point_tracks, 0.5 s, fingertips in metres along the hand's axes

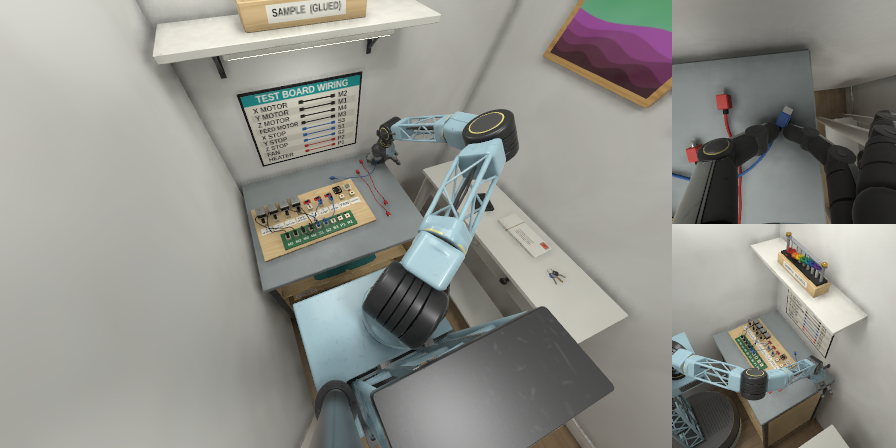R 234 -349 1262, -5 26 97, 98 -17 9, 4, tips 0 -18 173, 30 118 163, 0 9 172, -30 116 164. Base. Camera 900, 0 -54 -84
0: (381.7, 148.7, 1.147)
1: (374.4, 161.3, 1.261)
2: (378.5, 160.7, 1.263)
3 thumb: (0.000, -0.018, 0.173)
4 index: (0.030, 0.118, 0.163)
5 middle: (0.000, 0.009, 0.172)
6 ring: (-0.030, 0.116, 0.164)
base: (0.000, 0.000, 0.000)

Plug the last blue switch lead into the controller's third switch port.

0: (383.1, 154.6, 1.139)
1: (372.6, 161.3, 1.257)
2: (380.9, 160.3, 1.261)
3 thumb: (0.000, -0.027, 0.177)
4 index: (0.030, 0.125, 0.156)
5 middle: (0.000, 0.024, 0.179)
6 ring: (-0.030, 0.125, 0.157)
